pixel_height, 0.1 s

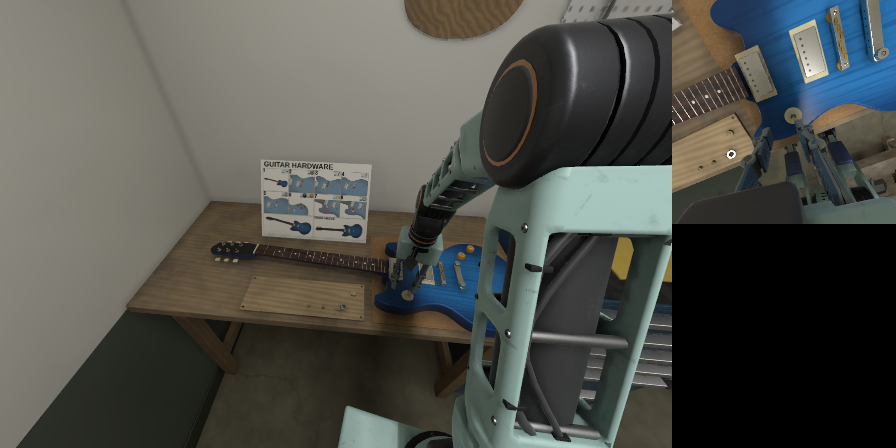R 195 577 388, -4 100 -3, 96 3 -27, 41. Base. Head 15 42. Camera 688, 0 67 74, 100 0 0

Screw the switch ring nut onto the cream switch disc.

R401283112498509503500 B500500500
